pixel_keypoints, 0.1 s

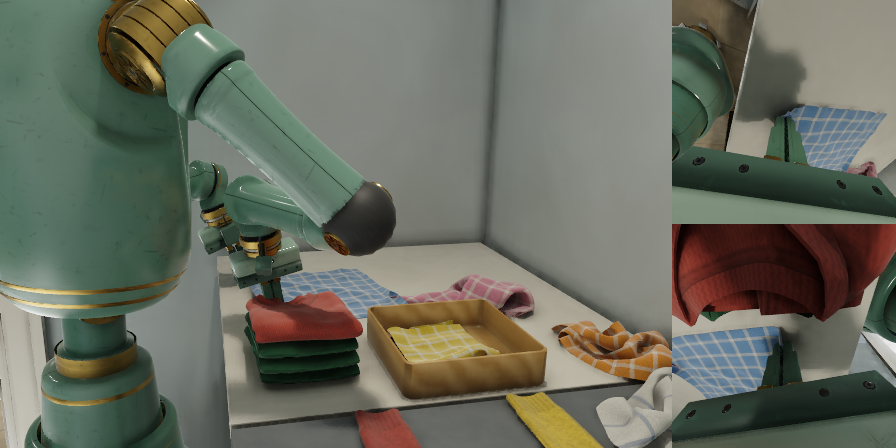R -105 152 1064, 14 91 40, -92 27 -29, 2. L -185 102 1262, 36 90 23, 88 -41 25, 2. Base. Camera 1222, 1 -97 -24

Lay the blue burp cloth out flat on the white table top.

R427539500444628497435632499 L387495500413571501407576502 B500500500
